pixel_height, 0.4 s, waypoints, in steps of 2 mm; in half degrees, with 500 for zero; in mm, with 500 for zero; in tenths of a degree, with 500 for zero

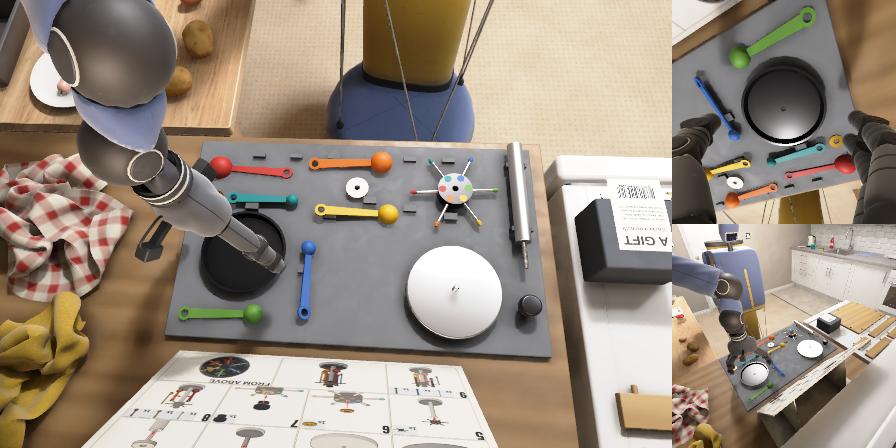R -190 616 240, 10 99 3, -85 6 52, 148, tips 0 -86 177, 15 85 178, -15 84 178. Base. Camera 1555, -5 92 38, 100 5 0

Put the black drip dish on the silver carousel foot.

R228236464496504511499t500500499 B500500500
